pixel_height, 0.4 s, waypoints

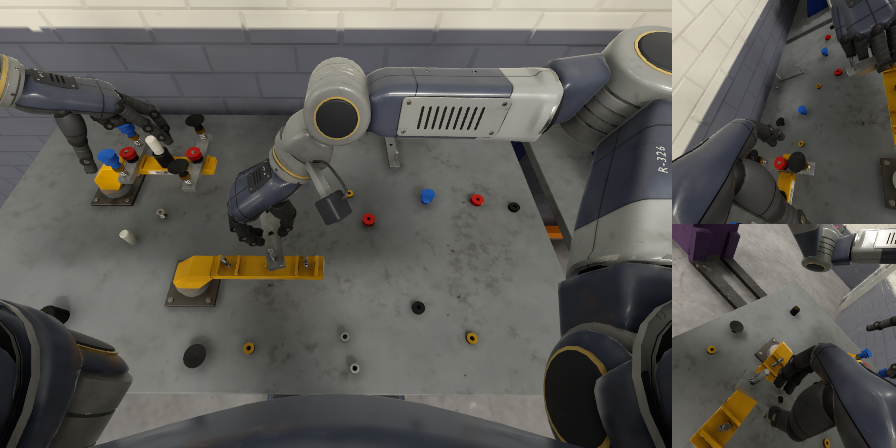R -104 402 213, 1 100 0, -97 1 -23, 21, tips 15 28 124, 24 64 125, 6 64 125, -10 42 56, -22 42 51. L -332 344 332, 0 100 0, -82 0 -58, 96, tips 15 12 123, 23 -106 124, 6 -106 125, -10 -40 66, -21 -39 60. Base. Head 0 60. Camera 587, 0 87 50, 100 0 0

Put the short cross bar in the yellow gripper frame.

R216248178500525500485t501516496i499492498m500492497r500500500l501500501 L128150243500500500500t500500500i500500500m500500500r500500500l500501500 B500500500
